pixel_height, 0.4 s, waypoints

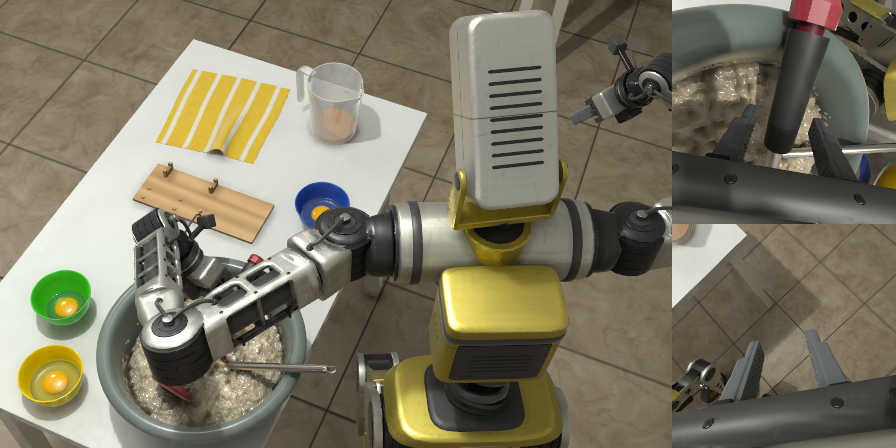R 513 1146 1132, -30 85 42, 81 0 58, 44. L -149 1286 776, 55 82 -16, 66 -54 -52, 54. Base. Camera 1403, 2 80 60, 100 -3 0

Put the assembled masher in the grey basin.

L201266217500500500500 B500500500
